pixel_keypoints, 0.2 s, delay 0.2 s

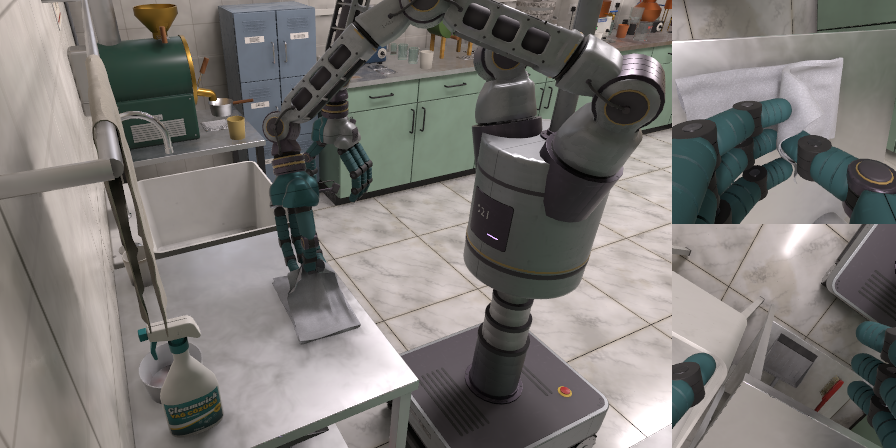R -3 -133 1579, 0 85 52, 86 26 -44, 150, tips 0 -90 232, 37 88 235, 0 88 235, -37 88 235. L -73 99 1237, 18 98 9, 32 3 -95, 0, tips 0 11 232, 37 -5 233, 0 -17 236, -37 -2 233. Camera 1695, 0 -86 -52

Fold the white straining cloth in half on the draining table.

R498387500476430501522448498t500499501i500500500m500500500r500500500 L459497541468562535466562535t500490495i500500500m500511496r500500500
